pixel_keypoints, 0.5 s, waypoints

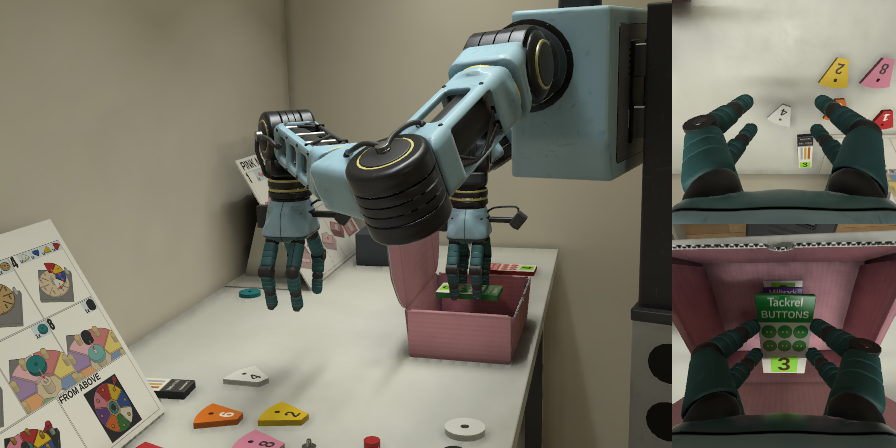R 219 102 1358, 4 98 20, -33 20 -92, 49, tips 19 -32 130, 19 34 131, -19 33 131, -19 -33 131. L -58 95 1168, 4 98 20, -31 20 -93, 63, tips 19 40 131, 19 -40 131, -19 -40 131, -19 40 131. Base. Camera 1263, -4 -98 -20

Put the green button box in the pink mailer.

R632526507635623505629640509t500499500i500501500m500501500r500499500 L454474500447613498469586502t500500500i500500500m500500500 B500500500
